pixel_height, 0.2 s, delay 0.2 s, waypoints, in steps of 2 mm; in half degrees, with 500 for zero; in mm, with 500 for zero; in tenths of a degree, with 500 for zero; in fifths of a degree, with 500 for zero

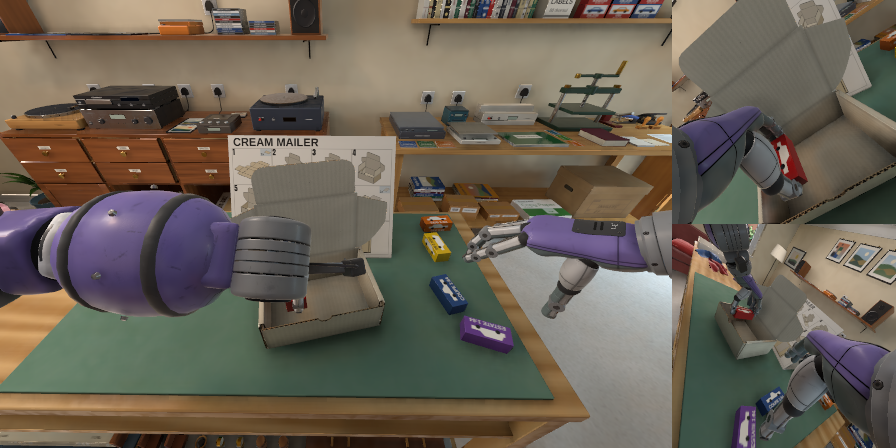R 247 288 237, -19 97 17, -72 -25 65, 96, tips 15 -12 123, 21 106 124, 4 106 125, -12 107 122. L -70 358 285, -2 100 7, 22 7 -97, 70, tips 15 -6 124, 21 -91 125, 4 -91 125, -12 -86 122. Base. Head 0 38. Camera 1293, 0 62 79, 100 0 0

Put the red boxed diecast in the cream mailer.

R508280502t500499500i500500500m500500500r500500500 L299304437500500500485t502466495i500520500m500513499r500500500 B500500500 E499500
